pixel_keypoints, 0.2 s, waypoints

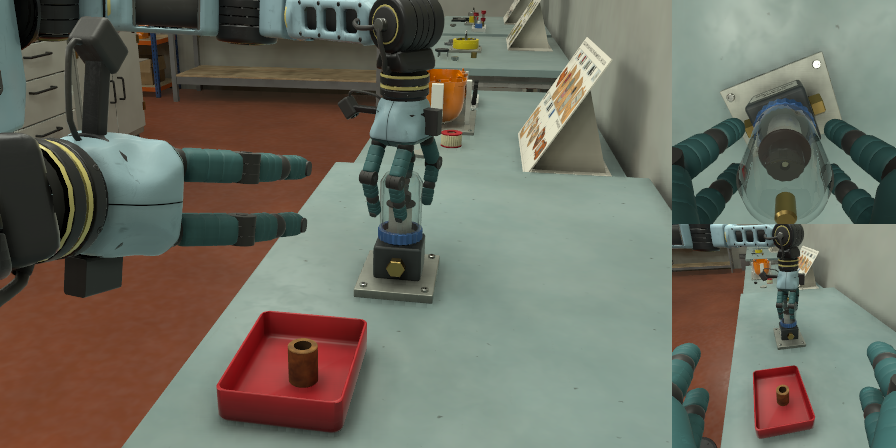R -90 -26 485, 35 -10 93, 93 13 -34, 112, tips 19 -66 131, 19 66 131, -19 66 131, -19 -66 131. L 84 -30 921, 1 93 36, 55 -30 78, 54, tips 19 35 131, 19 -35 131, -19 -35 131, -19 36 131. Base. Camera 410, 0 -93 -35

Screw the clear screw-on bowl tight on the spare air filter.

R247457501287425501454457501 L566325500575454494552473506t500491500i500509500m500509500r500491500 B500500500
